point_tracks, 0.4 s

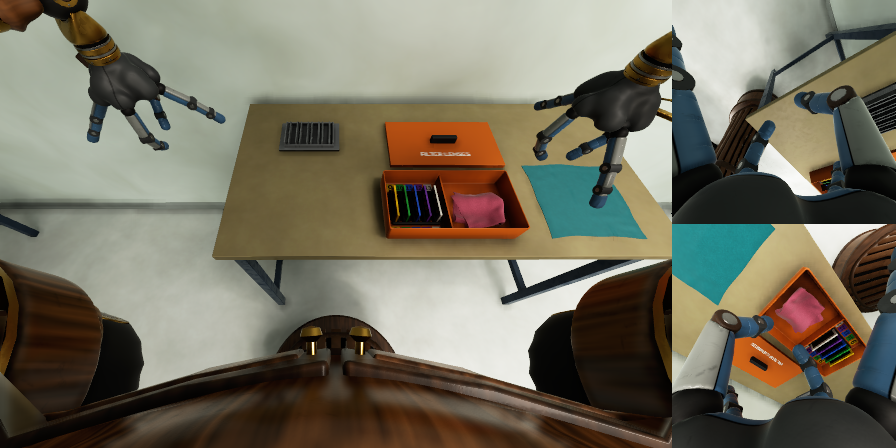R 516 -163 583, 0 48 88, -100 0 0, 48, tips 0 -34 179, 146 0 157, 0 33 179, -146 0 157. L -430 -225 626, -1 47 88, -23 -86 46, 48, tips 0 34 179, 147 0 157, 0 -34 179, -145 0 158. Base. Head 0 61. Camera 1530, 0 -48 -88
0: (607.5, 106.8, 0.477)
1: (572.8, 152.6, 0.583)
2: (543.5, 152.7, 0.582)
3: (0.000, -0.034, 0.179)
4: (0.146, 0.000, 0.157)
5: (0.000, 0.033, 0.179)
6: (-0.146, 0.000, 0.157)
10: (127.0, 86.7, 0.520)
11: (162.9, 123.2, 0.641)
12: (160.7, 142.2, 0.610)
13: (0.000, 0.034, 0.179)
14: (0.147, 0.000, 0.157)
15: (0.000, -0.034, 0.179)
16: (-0.145, 0.000, 0.158)
base: (0.000, 0.000, 0.000)
head: (-0.001, 1.066)

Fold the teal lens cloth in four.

0: (607.9, 107.1, 0.478)
1: (573.0, 152.9, 0.583)
2: (543.8, 152.9, 0.583)
3: (0.000, -0.034, 0.180)
4: (0.145, 0.000, 0.157)
5: (0.000, 0.034, 0.179)
10: (127.5, 86.5, 0.519)
11: (163.3, 123.1, 0.641)
12: (161.1, 142.1, 0.610)
15: (0.000, -0.033, 0.179)
16: (-0.146, 0.000, 0.157)
base: (-0.003, -0.040, 0.000)
